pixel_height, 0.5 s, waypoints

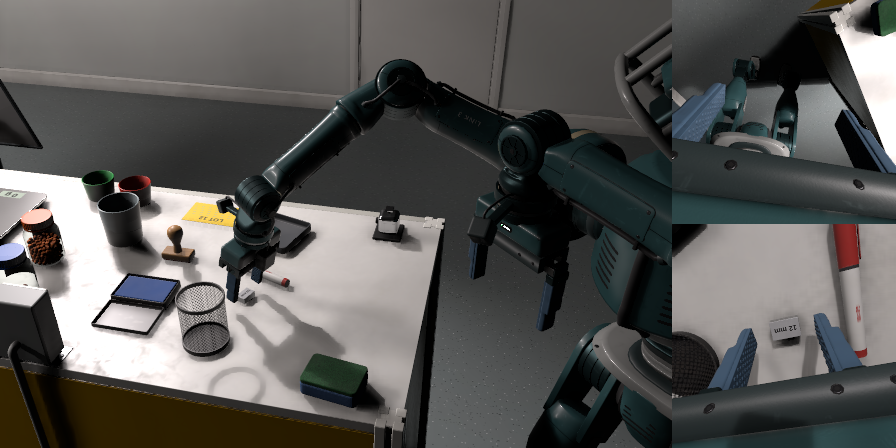R -177 786 1019, -20 97 14, 57 0 82, 58. L 212 545 686, 0 100 0, -52 0 85, 110. Camera 817, -1 54 84, 100 1 0

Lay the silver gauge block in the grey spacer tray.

R244290017500500500484 L509292272
